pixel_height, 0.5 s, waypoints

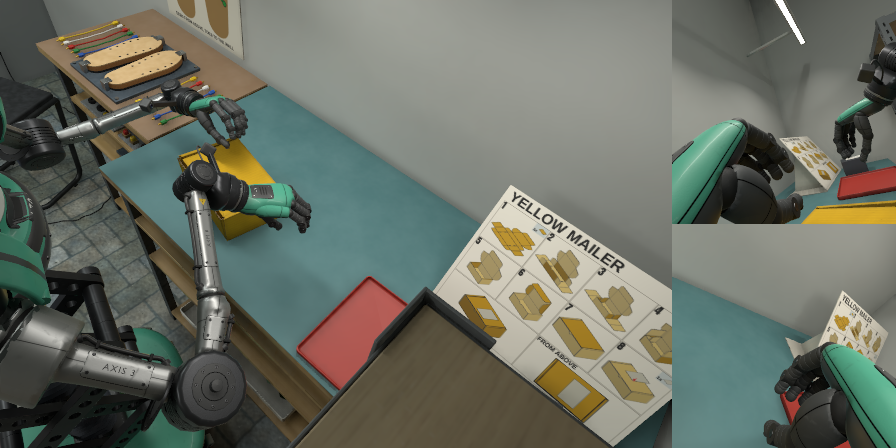R -31 682 571, 31 95 8, 92 -32 24, 28, tips 15 25 124, 21 69 125, 4 69 126, -12 70 122, -28 72 109. L -183 668 797, 58 45 -68, -53 84 10, 23, tips 15 -28 124, 21 -65 125, 4 -66 125, -12 -66 121, -28 -68 109. Base. Camera 826, 7 76 64, 100 -10 0

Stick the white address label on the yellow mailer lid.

R363270147501548494501t500500500i500499500m500500500l501500500 L228137159t500500500i500499500m500500500r500500500l500500500 B500500500
